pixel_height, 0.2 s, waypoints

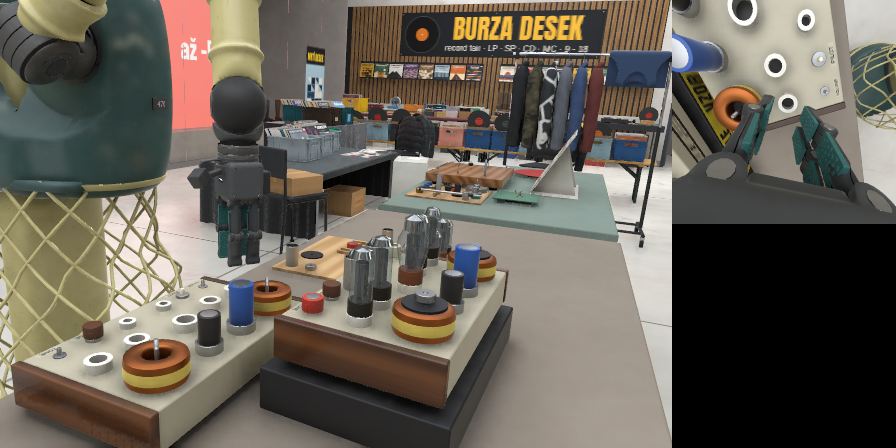R -149 262 829, 0 100 0, -50 0 87, 37. Base. Camera 409, 1 25 97, 100 -4 0

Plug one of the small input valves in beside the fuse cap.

R261244145500481500500 B500500500
